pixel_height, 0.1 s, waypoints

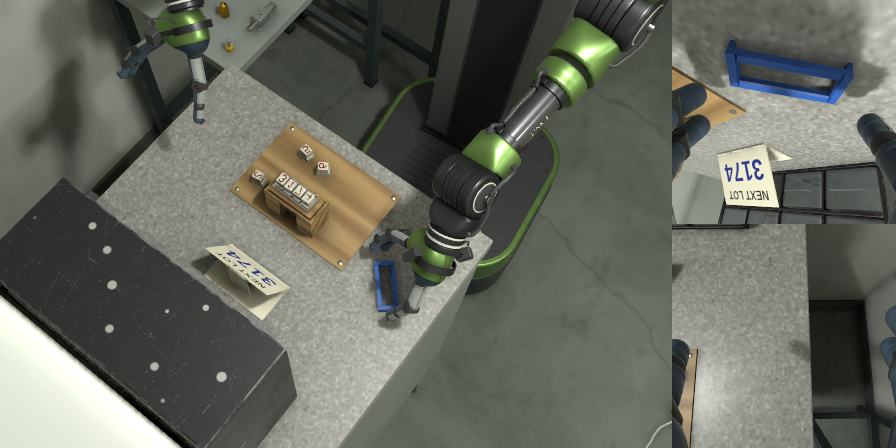R -286 1154 731, -39 78 -50, -83 -6 56, 126, tips 0 -75 146, 12 74 147, -12 74 147. L 81 1277 449, -52 86 -2, 14 6 -99, 100, tips 0 59 146, 12 -58 146, -12 -58 147. Camera 1324, 0 92 39, 100 0 0

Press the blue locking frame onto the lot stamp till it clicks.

R162090170500499501500 L386281033500500499501t500501500i500500501m500500500
